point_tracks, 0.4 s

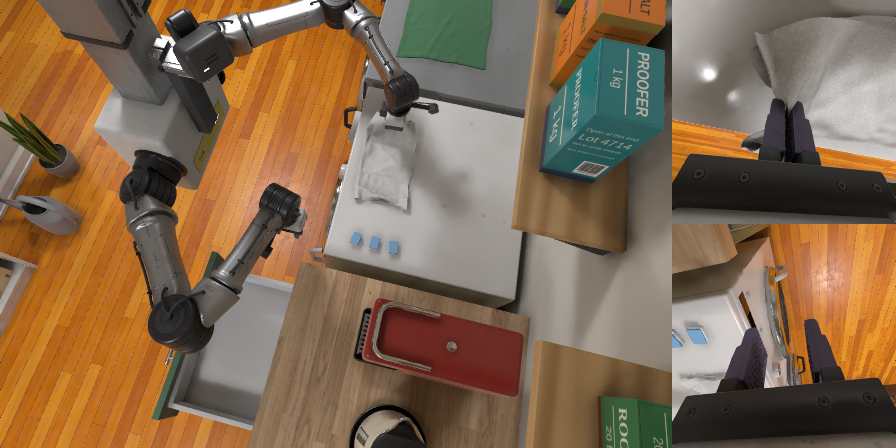R -124 12 1125, 1 34 94, -97 -22 9, 40. L 176 -300 1290, 2 28 96, -22 94 -27, 4. Base. Camera 2036, 0 -33 -94
0: (282.3, 210.8, 1.012)
1: (298.8, 230.0, 1.122)
2: (277.0, 224.9, 1.127)
10: (398.2, 101.8, 1.174)
11: (392.6, 127.2, 1.286)
12: (394.0, 120.1, 1.293)
base: (0.000, 0.000, 0.000)

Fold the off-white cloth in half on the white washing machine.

0: (282.3, 210.9, 1.012)
1: (298.8, 230.1, 1.122)
2: (277.0, 225.0, 1.128)
10: (394.8, 120.2, 1.110)
11: (390.6, 138.3, 1.228)
12: (392.3, 129.9, 1.230)
